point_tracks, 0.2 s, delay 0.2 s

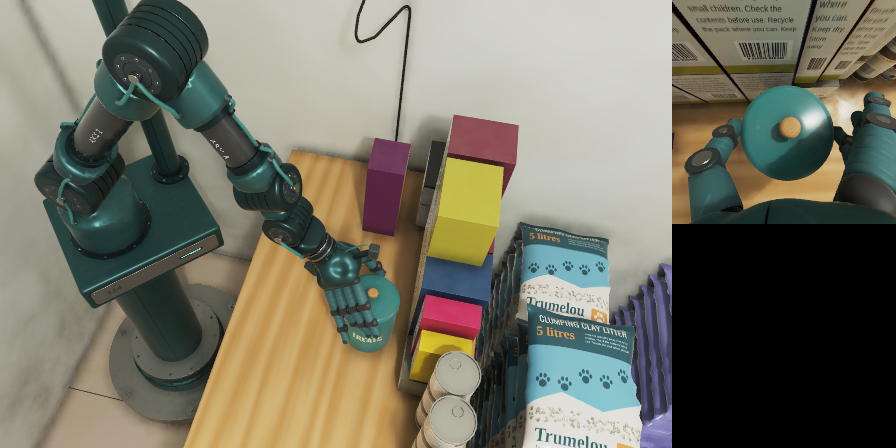R 72 140 1109, 63 60 50, -26 76 -59, 113, tips 0 -58 145, 35 89 140, 12 83 142, -12 64 145, -35 96 135. Camera 1157, 1 -56 -83
0: (332.9, 259.5, 1.050)
1: (378.6, 266.7, 1.149)
2: (363.5, 323.3, 1.070)
3: (0.000, -0.058, 0.145)
4: (0.035, 0.089, 0.140)
5: (0.012, 0.083, 0.142)
6: (-0.012, 0.064, 0.145)
7: (-0.035, 0.096, 0.135)

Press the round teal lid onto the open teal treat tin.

0: (332.9, 262.4, 1.059)
1: (377.5, 272.3, 1.153)
2: (364.2, 322.2, 1.083)
3: (0.000, -0.029, 0.144)
6: (-0.012, 0.023, 0.145)
